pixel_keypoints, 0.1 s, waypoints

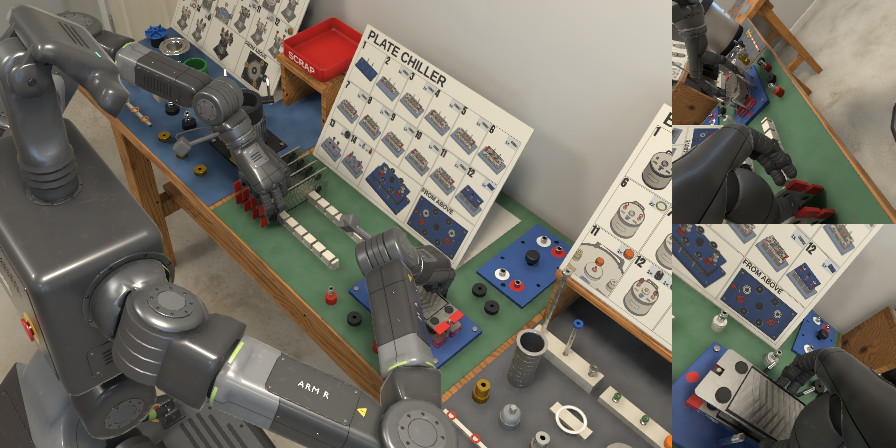R 141 116 1285, 0 66 75, 75 -49 44, 55, tips 15 11 124, 24 81 125, 7 81 126, -10 43 56, -22 42 51. L -134 -36 1430, 10 59 80, -65 -57 51, 14, tips 15 -32 124, 24 -61 125, 6 -61 125, -10 -40 66, -22 -39 60. Base. Camera 1103, 0 -67 -75

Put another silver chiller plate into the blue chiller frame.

R586534503568614506592587500t500511499i500495500m500493499r500500500l500500500 L418410502425464502435479502t500500500i500500500m500500500r500500500l500501499 B500501499
